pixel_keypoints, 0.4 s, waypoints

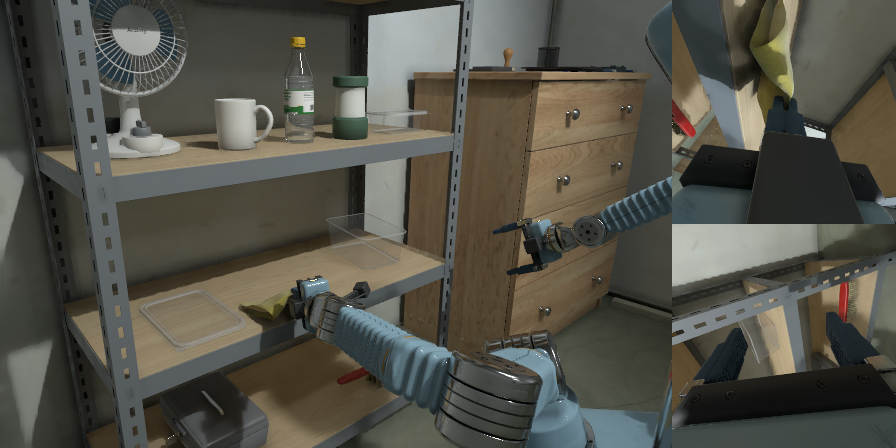R 423 67 1209, -57 25 78, 30 95 -9, 94. L -76 145 1015, -38 -7 92, -13 -98 -13, 4. Camera 942, 0 -96 -29

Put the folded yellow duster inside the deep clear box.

R712522500 L468546537454522535455533535
